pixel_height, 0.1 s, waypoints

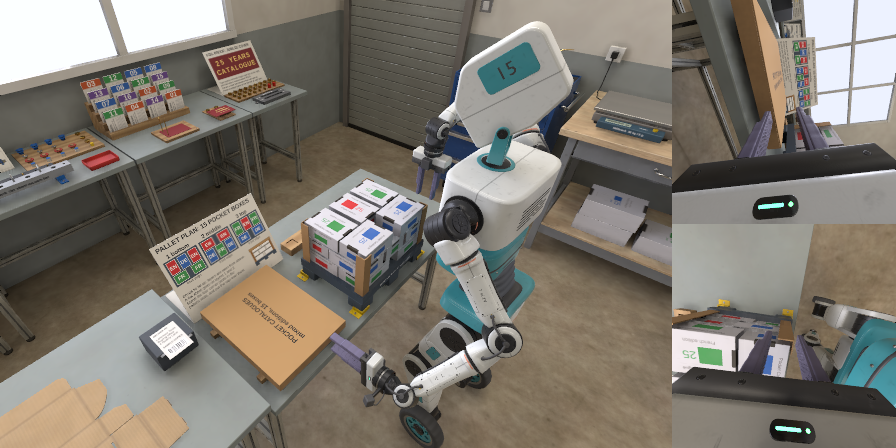R 332 823 1177, -1 100 0, 75 1 -66, 45. L -2 1043 682, -74 6 67, -4 -100 4, 46. Base. Camera 1122, 0 64 77, 100 0 0

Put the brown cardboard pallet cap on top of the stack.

R423180333500500500500 L333347046500500500500 B500500499
